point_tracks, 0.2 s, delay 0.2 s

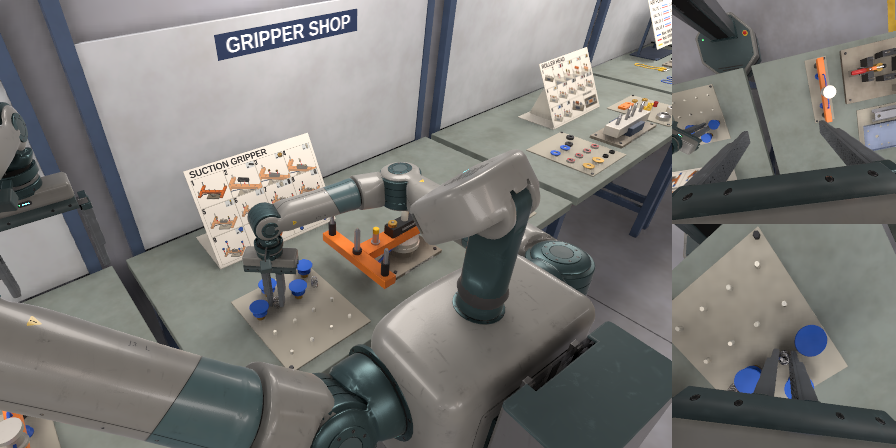R -157 202 1187, 2 80 59, -100 -4 9, 19. L -468 81 765, 2 80 59, -83 34 -44, 128. Base. Camera 887, -2 -81 -59
0: (270.8, 265.5, 1.116)
1: (282.7, 299.9, 1.186)
2: (268.3, 299.1, 1.189)
10: (30.7, 213.0, 0.694)
11: (10.3, 288.4, 0.733)
12: (105.9, 254.4, 0.798)
base: (0.000, 0.000, 0.000)

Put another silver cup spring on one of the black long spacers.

0: (270.7, 260.4, 1.107)
1: (279.2, 295.1, 1.178)
2: (271.7, 294.7, 1.180)
10: (30.8, 213.1, 0.694)
11: (10.2, 288.4, 0.733)
12: (105.9, 254.5, 0.798)
